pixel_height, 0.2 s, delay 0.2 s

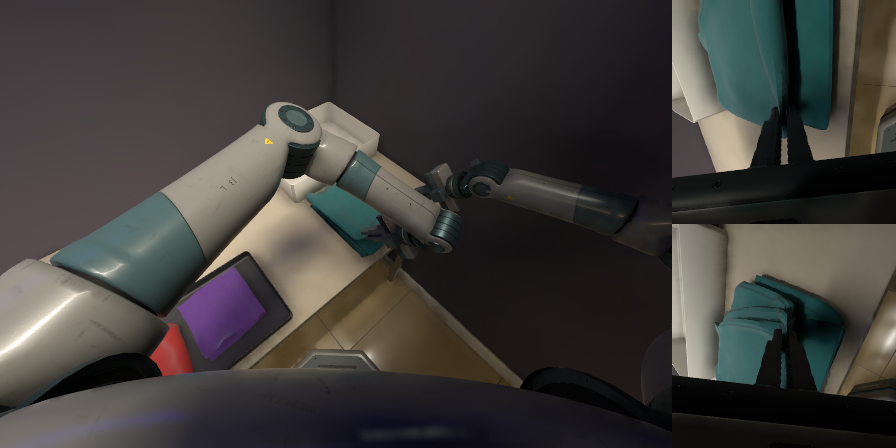R 239 604 523, -45 76 46, 54 64 -54, 7. L 93 603 378, -45 77 46, 54 64 -55, 8. Base. Camera 675, 0 83 56, 100 0 0

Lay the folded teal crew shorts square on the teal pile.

R411201058503501503498 L371239059503500503498 B500500500
